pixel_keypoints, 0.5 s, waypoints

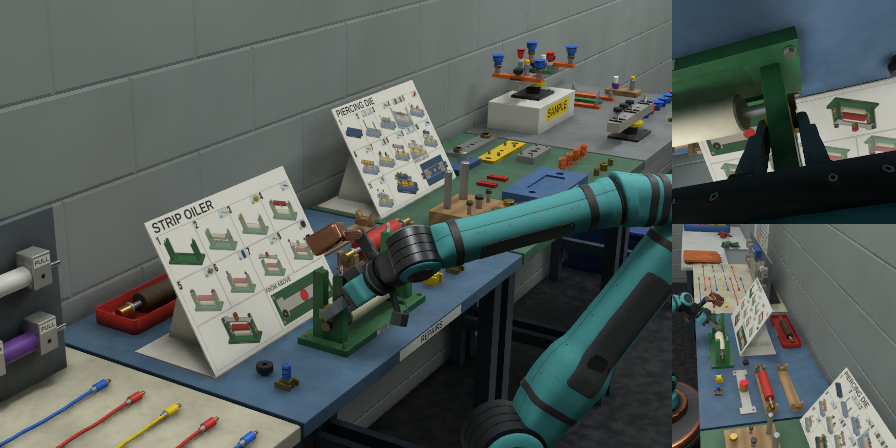R -5 161 2001, -63 49 60, -54 28 -79, 30. Base. Camera 1724, 0 -94 -34

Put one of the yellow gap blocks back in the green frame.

R538583500505619502487636497
